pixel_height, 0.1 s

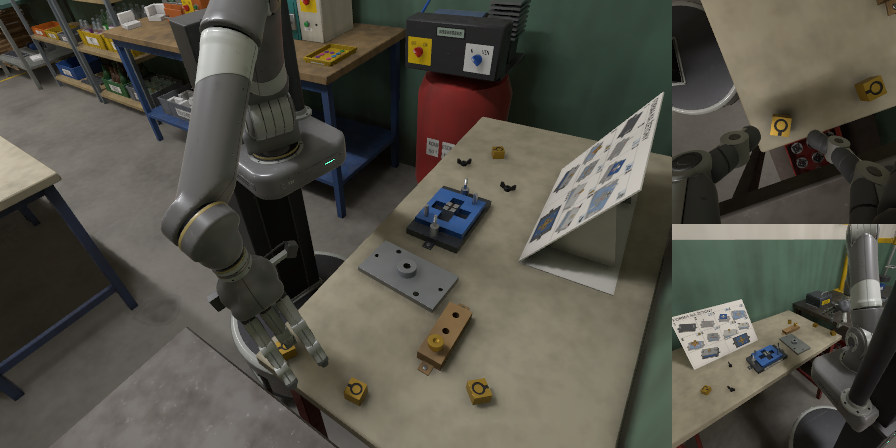R -171 621 436, 19 98 7, 50 -4 -86, 53, tips 0 -39 176, 30 125 157, 0 37 178, -30 122 159. Base. Camera 725, -7 66 75, 99 10 0

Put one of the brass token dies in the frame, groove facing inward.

R280329082500476500501i500501500m500500500r500504497 B500500500
